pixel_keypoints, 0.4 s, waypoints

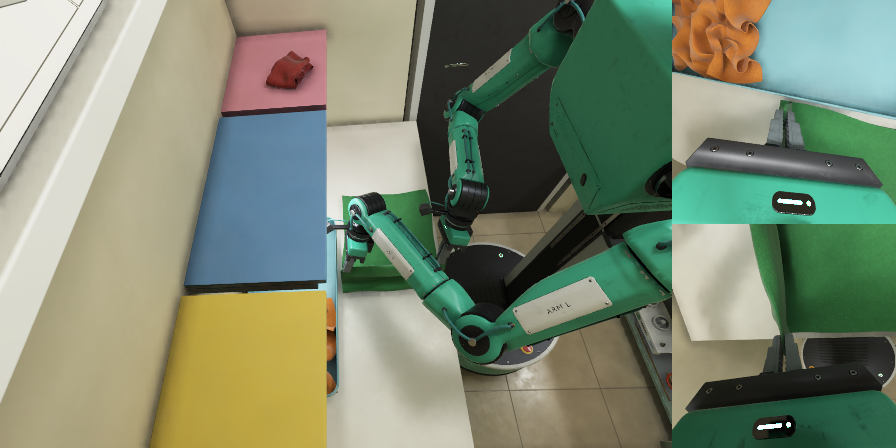R 293 95 976, -15 79 59, 0 -60 80, 5. L 32 120 988, -22 76 61, -1 -63 78, 5. Base. Camera 1027, -8 -50 -86

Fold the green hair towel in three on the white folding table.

R618498500604556496602543503 L521515500510556503510569497
